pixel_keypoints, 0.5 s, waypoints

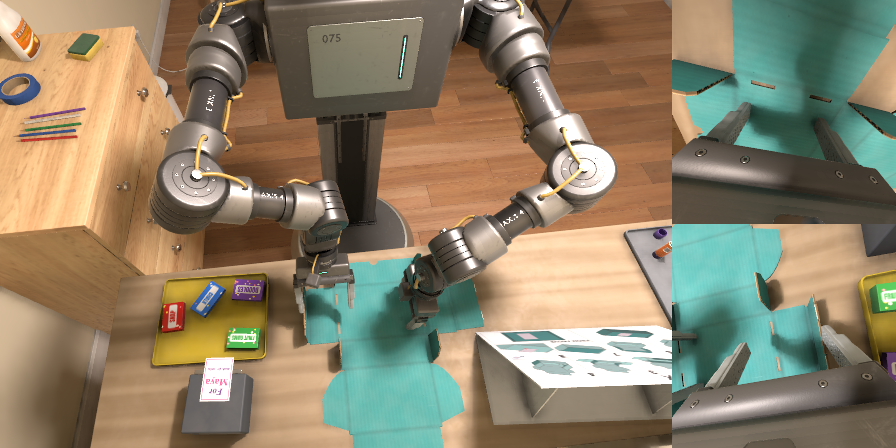R -22 181 885, 6 87 50, -100 9 -3, 100. L 172 195 941, -14 50 85, 9 86 -49, 89. Base. Camera 1775, -3 -49 -87

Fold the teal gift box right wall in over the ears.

R483559510522612498475625526 L585595510573657507564588511 B500500500
